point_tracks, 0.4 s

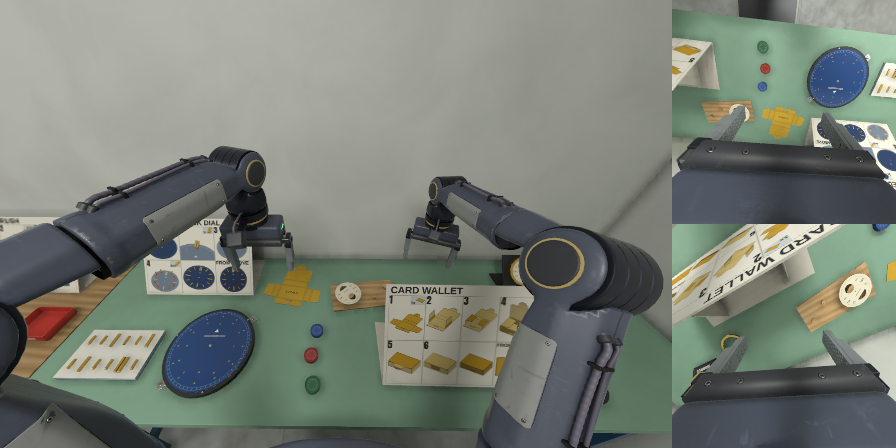R 270 100 686, 0 81 59, -92 -22 31, 110. L -161 90 511, 0 80 60, -100 0 0, 110. Base. Camera 1621, 0 -80 -60
0: (436.0, 224.1, 0.615)
1: (449.2, 262.5, 0.666)
2: (403.5, 250.8, 0.706)
10: (250.6, 219.6, 0.439)
11: (233.2, 263.4, 0.511)
12: (291.8, 263.6, 0.511)
base: (0.000, 0.000, 0.000)

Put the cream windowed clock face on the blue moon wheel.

0: (400.6, 233.4, 0.677)
1: (414.6, 268.4, 0.727)
2: (374.9, 255.8, 0.771)
10: (250.6, 219.6, 0.439)
11: (233.2, 263.5, 0.511)
12: (291.8, 263.6, 0.511)
